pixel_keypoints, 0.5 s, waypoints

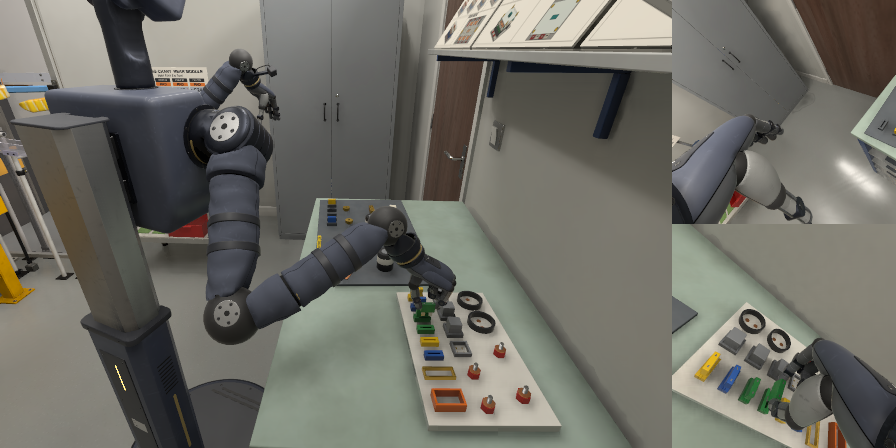R 200 171 737, 0 89 45, 100 1 -2, 14, tips 15 25 124, 15 64 125, 7 45 63, -10 42 56, -22 42 51. L -246 -381 1259, 0 89 45, -39 42 -82, 96, tips 15 12 123, 21 -106 124, 4 -106 125, -13 -107 122, -28 -104 102. Base. Camera 572, 0 -89 -45

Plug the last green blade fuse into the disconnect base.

R598561499586632499596632499t501518495i503483494m500500500r500499501l501499501 L429291501 B500500500
